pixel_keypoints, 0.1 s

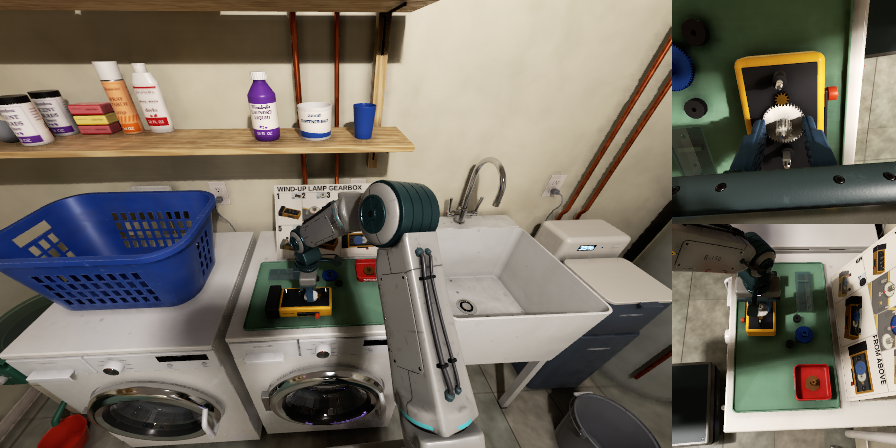R -82 221 812, 0 82 57, 4 57 -82, 36. Base. Camera 715, 0 -82 -57

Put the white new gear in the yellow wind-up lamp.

R471560500474591500473611500 B500500500
